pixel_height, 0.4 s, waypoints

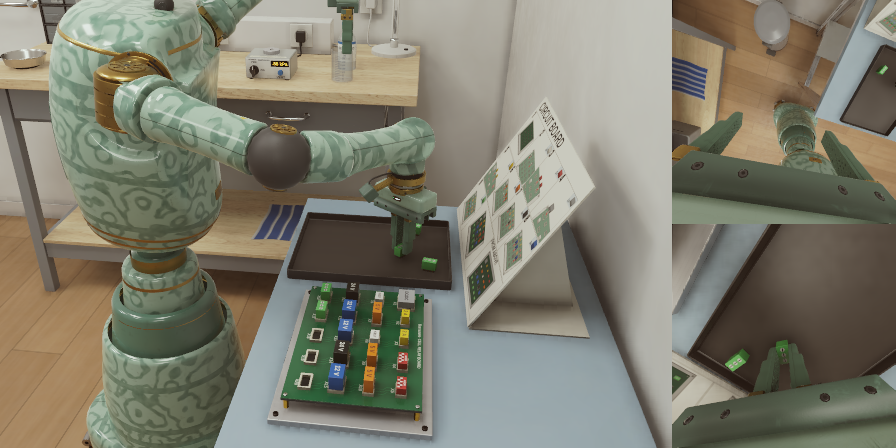R 128 623 1061, 0 100 0, -72 0 69, 14. L 27 337 1476, 0 100 0, -4 0 -100, 110. Base. Camera 654, 0 48 88, 100 0 0

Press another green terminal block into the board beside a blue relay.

R368253087500465500486 L347041317 B500500500
